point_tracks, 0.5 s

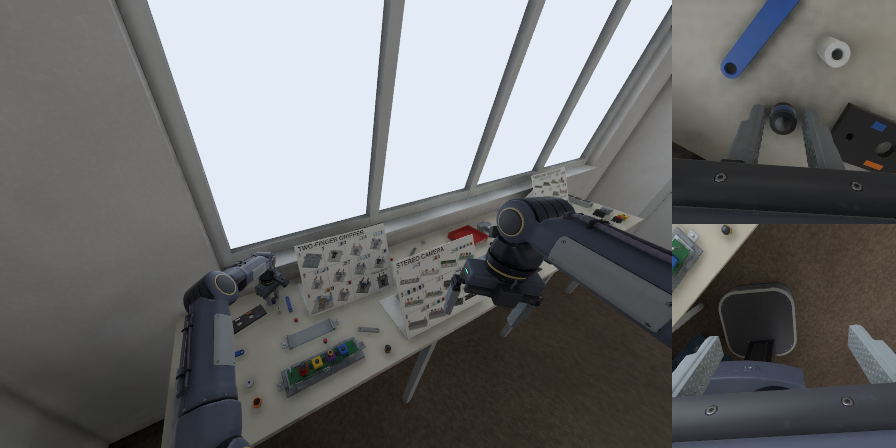R 292 181 454, 0 84 55, 97 13 -20, 110. L -273 328 973, 0 84 55, -51 47 -72, 33. Base. Camera 830, 0 -83 -55
0: (503.7, 269.5, 0.388)
1: (444.9, 305.7, 0.467)
2: (515.4, 319.0, 0.441)
10: (267.6, 279.2, 0.907)
11: (267.8, 302.9, 0.954)
12: (276.4, 294.2, 0.992)
base: (0.000, 0.000, 0.000)

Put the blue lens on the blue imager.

0: (503.8, 269.5, 0.388)
1: (445.0, 305.7, 0.467)
2: (515.5, 319.1, 0.441)
10: (267.6, 278.3, 0.905)
11: (270.5, 299.3, 0.963)
12: (273.8, 296.0, 0.978)
